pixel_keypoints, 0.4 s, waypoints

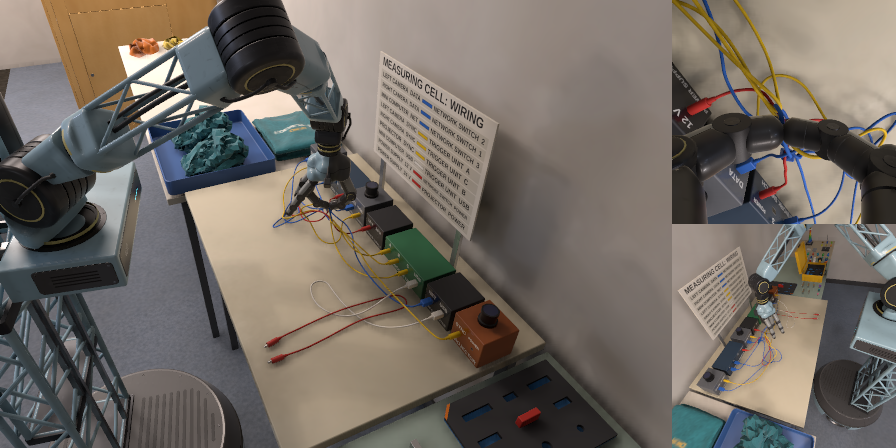R -20 -48 1312, -1 79 62, -100 -6 6, 0, tips 0 -12 159, 30 106 172, 0 8 161, -30 95 176. Base. Camera 909, 1 -79 -62

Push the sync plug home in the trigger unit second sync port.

R491424539496477538486478536t500509494i500500500m500486491r500500500 B500500500
